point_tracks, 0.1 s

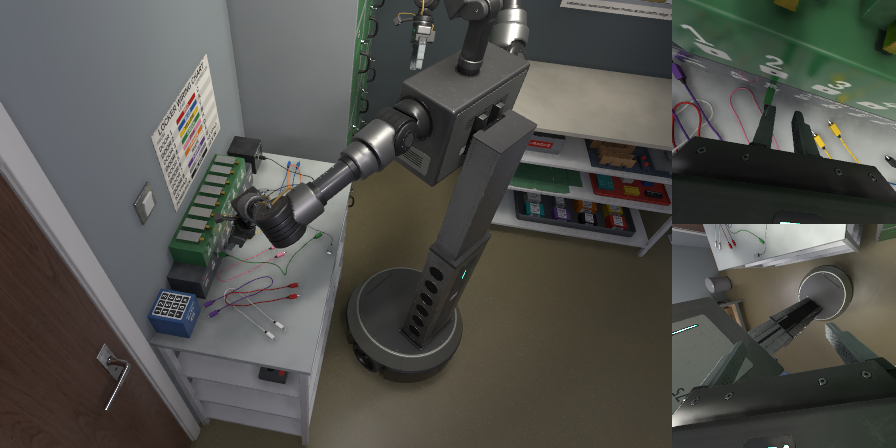R 270 -536 1578, -12 95 29, 1 -30 96, 110. L -351 63 1558, -48 51 71, 9 -78 62, 24. Base. Camera 1348, 5 -63 -77
0: (421.0, 26.6, 1.542)
1: (417.9, 64.0, 1.516)
2: (411.9, 65.1, 1.640)
10: (242.2, 223.7, 1.472)
11: (231.4, 236.6, 1.571)
12: (228.5, 247.2, 1.544)
base: (0.000, 0.000, 0.000)

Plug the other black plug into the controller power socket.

0: (421.0, 26.7, 1.543)
1: (417.9, 64.1, 1.516)
2: (411.9, 65.2, 1.640)
10: (242.2, 223.7, 1.472)
11: (231.4, 236.6, 1.571)
12: (228.4, 247.2, 1.545)
